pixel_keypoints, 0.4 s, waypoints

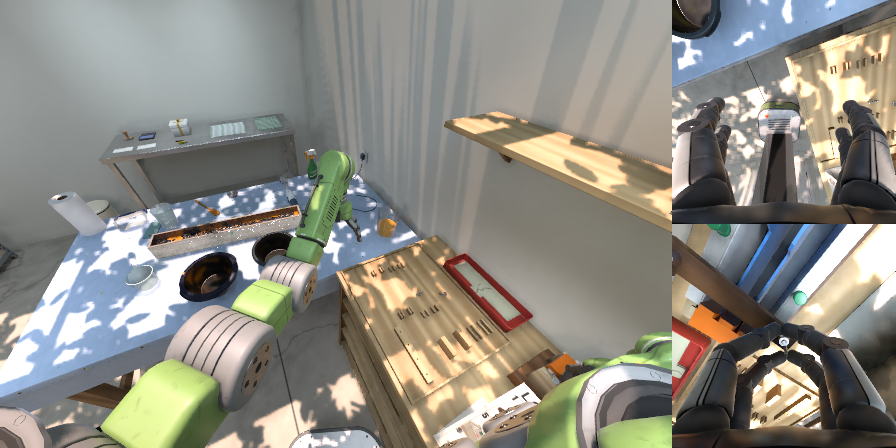R 586 419 552, 0 73 68, -42 62 -66, 0, tips 19 -10 145, 18 4 145, -18 10 146, -18 -5 145. L 2 38 749, 0 73 68, 100 -4 4, 126, tips 18 74 147, 18 -74 147, -18 -74 147, -18 74 147. Base. Camera 834, 0 -73 -68

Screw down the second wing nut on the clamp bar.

R776734500735745499734757503t500507497i500493497m500485493r500508496 L500474501521514501478517501 B500500500
